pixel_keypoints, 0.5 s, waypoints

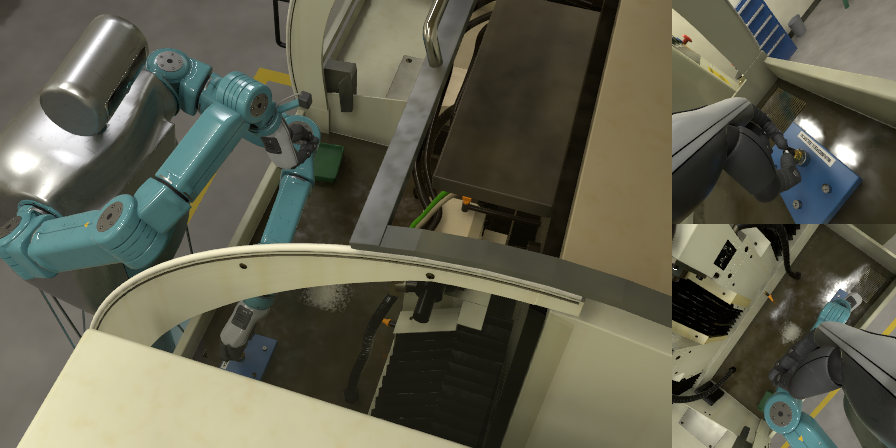R -47 -154 1623, 48 -27 84, -6 94 34, 0, tips 15 48 122, 23 49 125, 8 49 124. L -196 259 1836, 1 60 80, 53 -68 51, 2, tips 18 -34 106, 19 -58 108, 7 -44 68. Base. Camera 1666, 0 -61 -79

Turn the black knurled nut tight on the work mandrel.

R438392500473362499473382500t504526485i496479488m498490494 L397642501406686498398688503t500494497i501507497m500499497 B500500500
